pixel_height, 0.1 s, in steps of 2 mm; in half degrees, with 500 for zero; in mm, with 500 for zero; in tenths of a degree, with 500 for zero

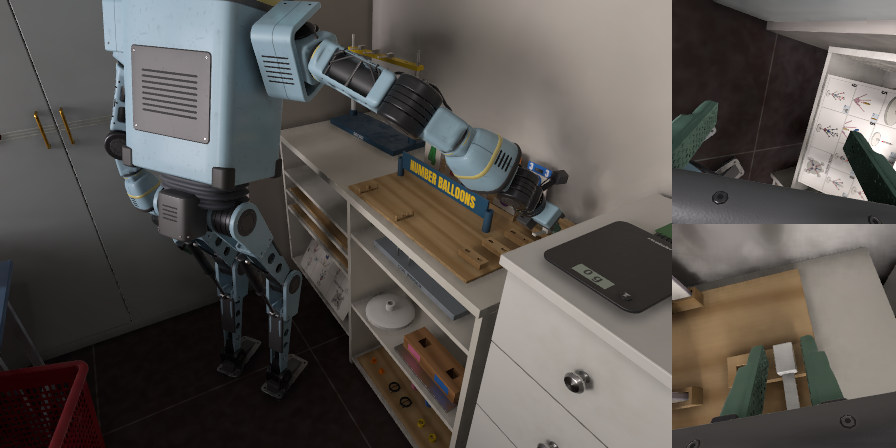R 508 613 914, 62 70 34, 48 -1 -87, 30. L -533 994 1411, 45 80 39, 72 -58 37, 110. Base. Camera 1435, -1 55 84, 100 3 0

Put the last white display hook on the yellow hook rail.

R548225410 L205242220 B500500500
